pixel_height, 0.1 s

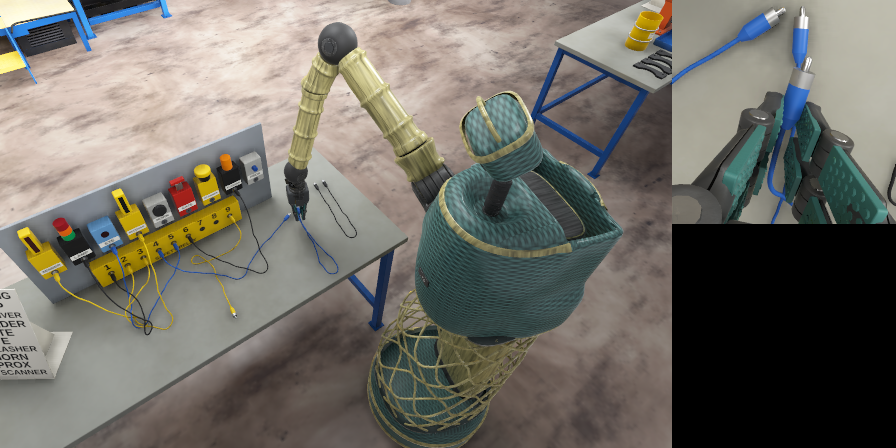R -136 1340 1187, 0 100 1, 97 0 24, 13. Base. Camera 1433, 1 76 65, 100 -1 0

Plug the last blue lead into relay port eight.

R292219110499494501487 B500500500
